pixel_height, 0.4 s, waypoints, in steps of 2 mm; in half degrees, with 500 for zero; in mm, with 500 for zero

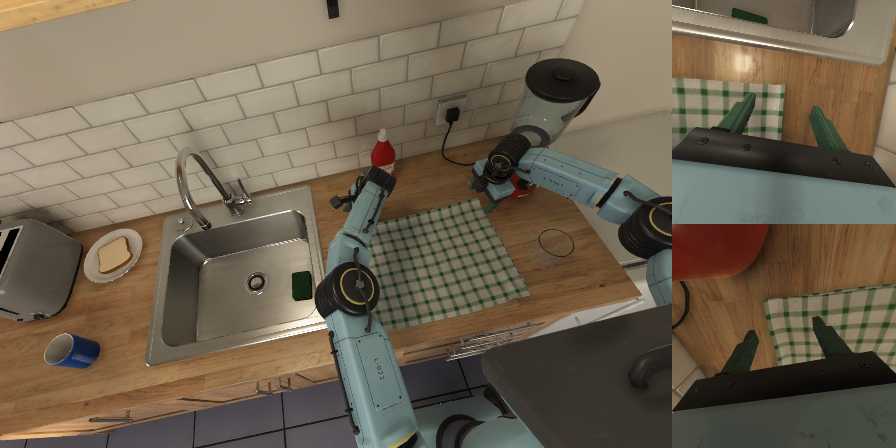R 324 786 541, -3 99 11, 31 12 -94, 76. L -64 783 488, -42 90 8, -5 -10 99, 76. Camera 1773, -11 85 52, 99 13 0

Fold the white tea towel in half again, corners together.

R481224504492450495500 L362216501495549487500
